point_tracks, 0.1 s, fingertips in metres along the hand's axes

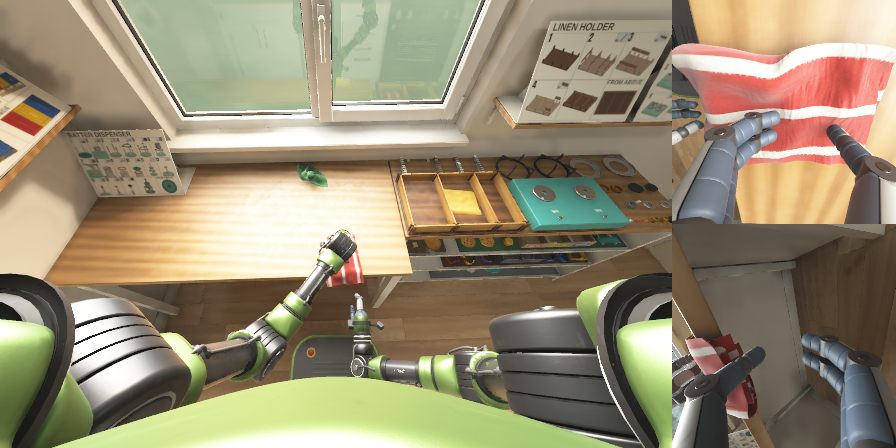R 81 319 906, -6 -34 94, -8 94 33, 40, tips 0 -29 145, 12 28 147, -12 28 147. L 33 128 923, 7 52 85, 0 -85 53, 53, tips 0 57 146, 12 -13 146, -12 -15 147. Base. Head 0 58. Camera 1651, 0 -53 -85
0: (360.0, 324.4, 0.794)
1: (355.9, 295.6, 0.896)
2: (354.2, 307.7, 0.916)
3 thumb: (0.000, -0.029, 0.145)
4 index: (0.012, 0.028, 0.147)
5 middle: (-0.012, 0.028, 0.147)
10: (341.8, 240.8, 0.821)
11: (342.9, 246.0, 0.943)
12: (343.2, 262.5, 0.904)
13 thumb: (0.000, 0.057, 0.146)
14 index: (0.012, -0.013, 0.146)
15 middle: (-0.012, -0.015, 0.147)
base: (0.000, 0.000, 0.000)
head: (-0.001, 1.013)

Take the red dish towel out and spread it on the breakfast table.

0: (360.7, 319.4, 0.772)
1: (356.3, 291.4, 0.877)
2: (354.7, 304.4, 0.895)
4 index: (0.012, 0.029, 0.147)
5 middle: (-0.012, 0.028, 0.146)
10: (341.4, 241.6, 0.822)
11: (342.6, 246.7, 0.943)
12: (342.9, 263.4, 0.904)
13 thumb: (0.000, 0.057, 0.145)
14 index: (0.012, -0.014, 0.146)
